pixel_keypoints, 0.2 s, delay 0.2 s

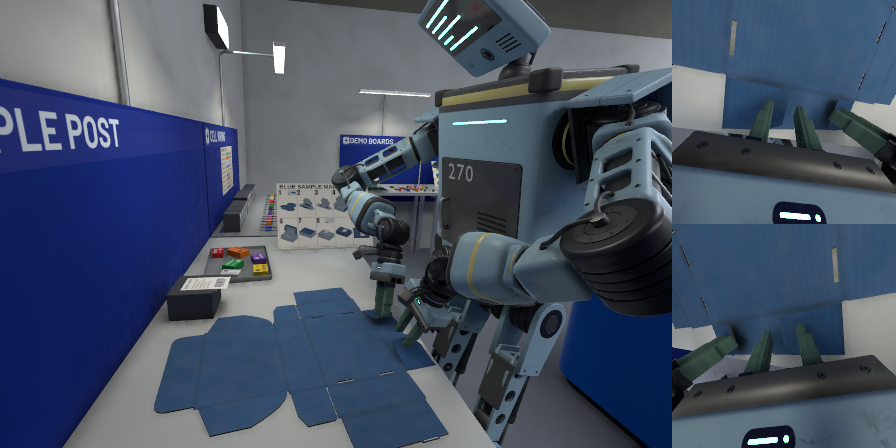R 120 223 845, -16 98 -15, -30 10 95, 33. L 155 250 741, -36 81 47, -26 -57 78, 30. Base. Camera 460, 3 -97 -25

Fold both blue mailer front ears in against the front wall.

R559536529547601529537594536 L616591470573639447587670432 B500500500
